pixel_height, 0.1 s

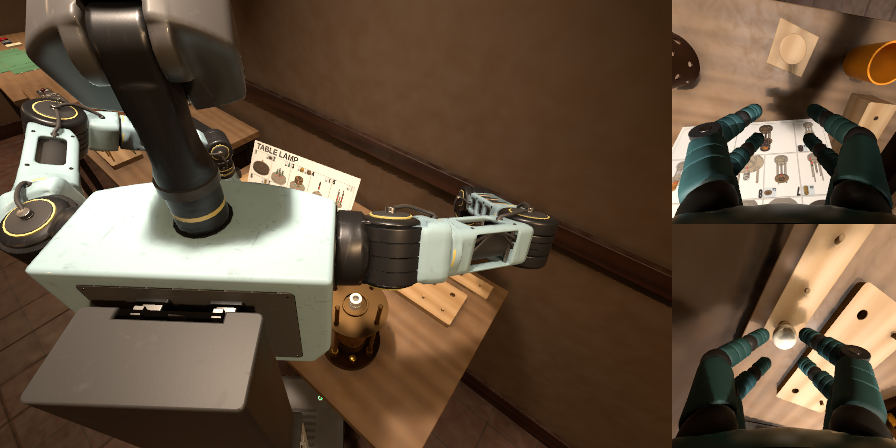R 383 768 622, 0 100 0, -18 0 -98, 30, tips 18 -23 131, 19 23 131, -19 23 131, -19 -23 131. L -299 662 693, -2 100 1, -83 -2 56, 45, tips 19 31 131, 19 -30 131, -19 -31 131, -19 31 131. Base. Camera 857, 2 72 69, 100 -2 0

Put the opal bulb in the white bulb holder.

R446254067500500500500i500500500m500500500r500500500 L233207195500500500501t500499500i500500500m500501500r500500500 B500500500
